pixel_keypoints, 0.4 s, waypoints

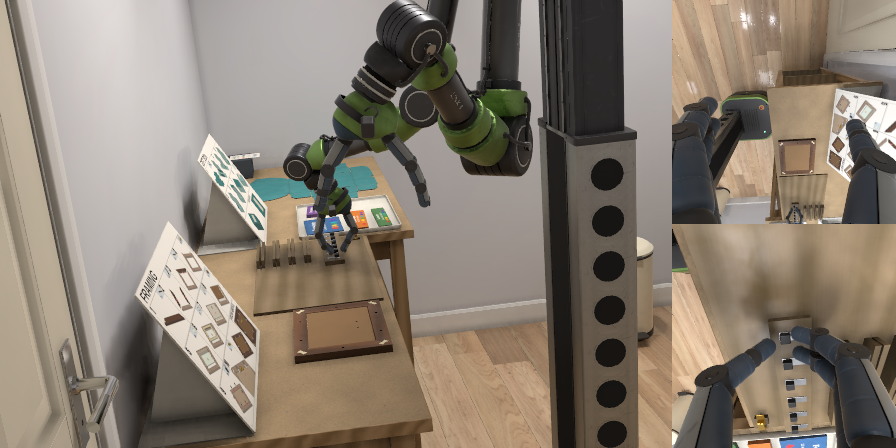R 2 57 2143, 8 96 28, -100 9 -4, 16, tips 0 -17 145, 12 16 147, -12 16 147. L 51 -37 1215, 9 96 26, -99 6 10, 126, tips 0 75 145, 12 -74 147, -12 -74 147. Base. Camera 1502, -11 -95 -28

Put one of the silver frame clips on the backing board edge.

R496470501509538502492540501t500500500i500500500m500500500 L528335500484465500585455500 B500500500
